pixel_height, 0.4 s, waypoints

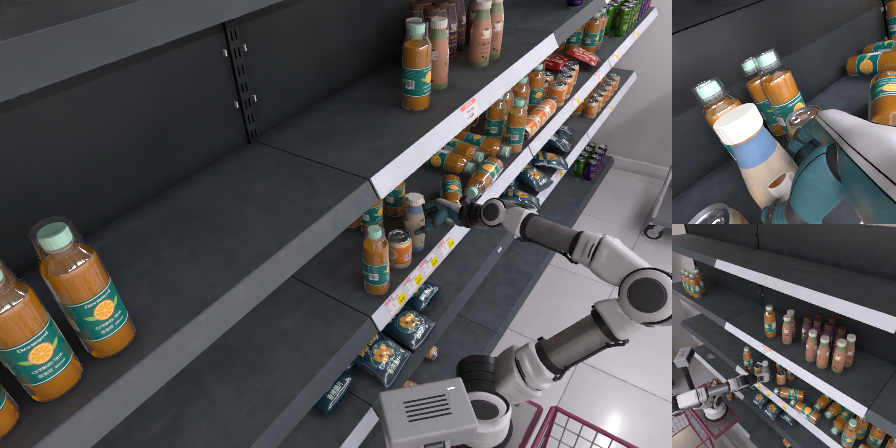R 154 837 1080, -84 54 -2, -2 -1 100, 46, tips 16 16 125, 21 77 125, 3 77 125, -13 72 122. Camera 916, -5 60 80, 100 9 0

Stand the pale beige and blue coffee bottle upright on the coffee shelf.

R416220090499500500484t502536490i500477495m501488497r501496499
